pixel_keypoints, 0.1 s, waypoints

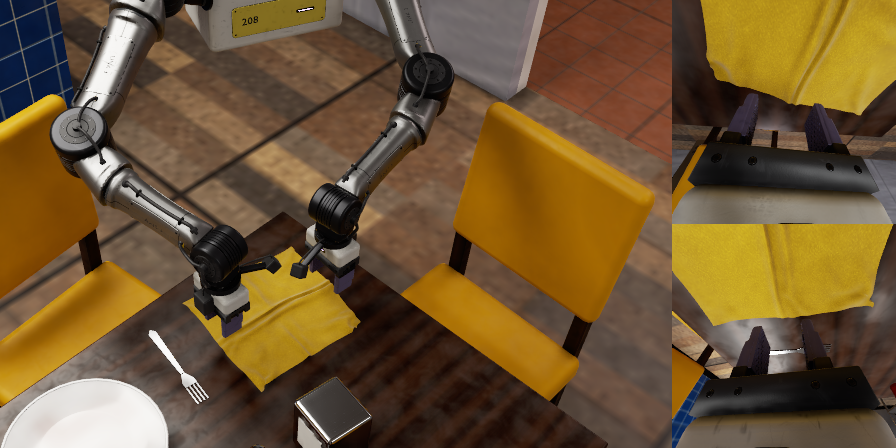R -203 170 1615, -5 70 71, 67 55 -50, 41. L -11 95 1719, -5 70 71, -67 -55 49, 59. Base. Camera 2103, 6 -70 -71

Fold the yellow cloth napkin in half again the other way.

R388575499381625500400657499 L487491502474543500493571505 B500500500
